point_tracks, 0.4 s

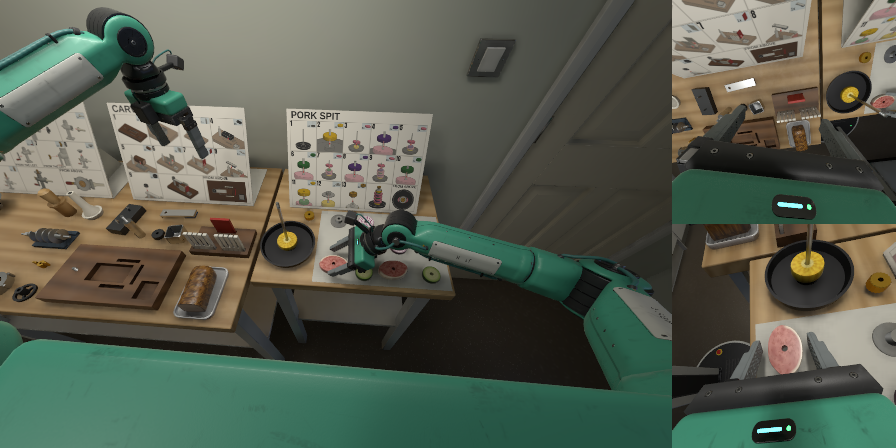R -5 98 673, -71 41 58, 5 -79 62, 66. L -358 -182 576, 0 62 78, 91 32 -25, 110. Base. Head 5 52. Camera 623, 0 -62 -79
0: (367.6, 243.1, 0.604)
1: (332.2, 273.4, 0.646)
2: (333.9, 245.6, 0.700)
10: (151.5, 91.4, 0.482)
11: (203.2, 151.7, 0.560)
12: (160.8, 138.4, 0.592)
base: (0.000, 0.000, 0.000)
head: (0.079, 0.901)

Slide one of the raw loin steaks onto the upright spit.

0: (366.6, 247.4, 0.617)
1: (332.1, 276.8, 0.660)
2: (333.8, 249.3, 0.713)
10: (151.5, 91.3, 0.482)
11: (203.2, 151.6, 0.559)
12: (160.9, 138.4, 0.592)
